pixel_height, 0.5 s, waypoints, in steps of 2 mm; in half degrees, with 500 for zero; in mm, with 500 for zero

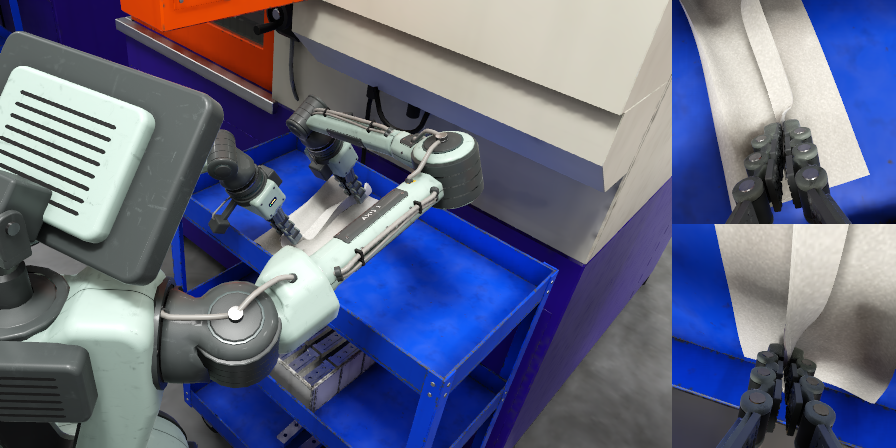R 109 689 1033, 45 83 32, -73 14 67, 3. L -17 689 884, 45 83 32, 73 -14 -67, 3. Camera 1450, 6 60 80, 100 -10 0

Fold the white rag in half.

R353188385501500501501 L287225387501500501503
